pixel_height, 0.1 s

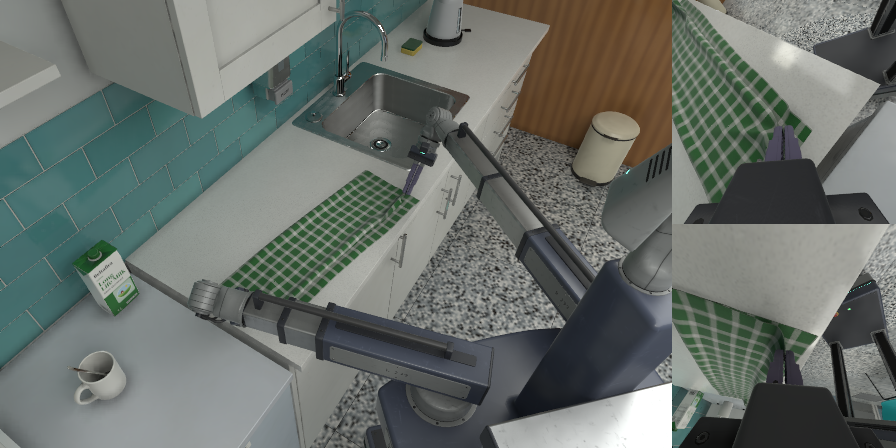R 227 1083 1132, -35 83 -44, 87 11 -48, 2. L -172 1084 676, 45 83 33, 20 27 -94, 2. Camera 1123, 0 74 67, 100 0 0

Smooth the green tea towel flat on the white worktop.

R407185052494508508498 L265312052511492498498
